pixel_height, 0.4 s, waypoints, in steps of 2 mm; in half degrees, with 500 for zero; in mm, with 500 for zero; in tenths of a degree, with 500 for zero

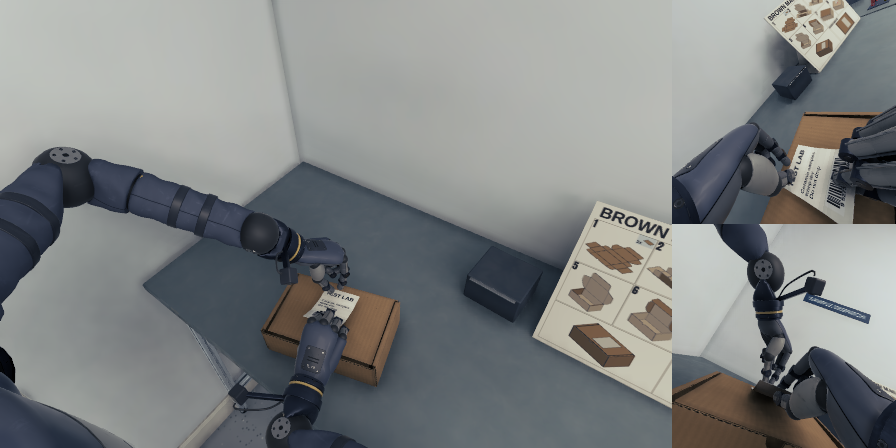R -83 692 454, 15 53 83, 30 -83 48, 0, tips 15 39 124, 17 52 126, 6 44 71, -10 40 62, -21 40 57. L -62 697 535, 9 100 -4, -92 6 -39, 0, tips 15 -37 124, 16 -57 126, 6 -43 74, -10 -40 66, -21 -39 60. Base. Camera 1655, -6 69 72, 100 9 0

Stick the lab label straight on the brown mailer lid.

R323318481500500500501t500503499i501498499m500500500r500500500l500500500 L336292469500500500501t500500500i500500500m500500500r500500500l500500500 B500500500
